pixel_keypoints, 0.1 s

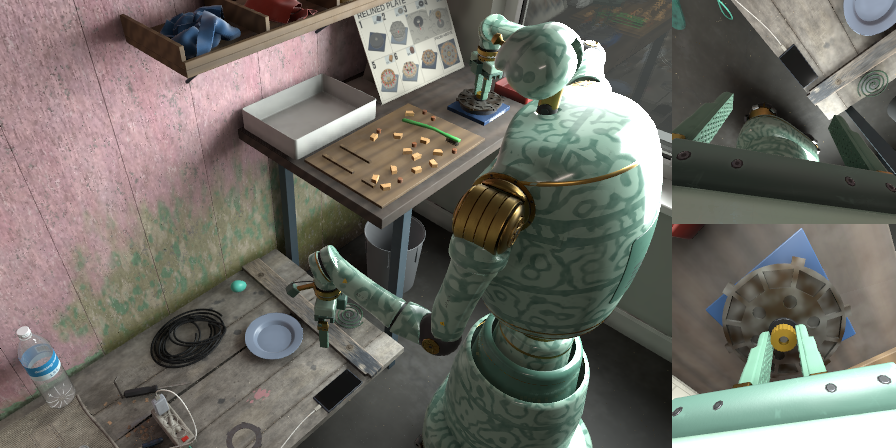R 461 -416 1790, 0 75 66, 38 61 -69, 27. L -19 250 1410, 1 75 66, 16 -65 74, 110. Base. Camera 1746, 0 -75 -66

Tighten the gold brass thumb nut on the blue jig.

R651251500641300498647308501 L491599500496618500487678500 B500500500
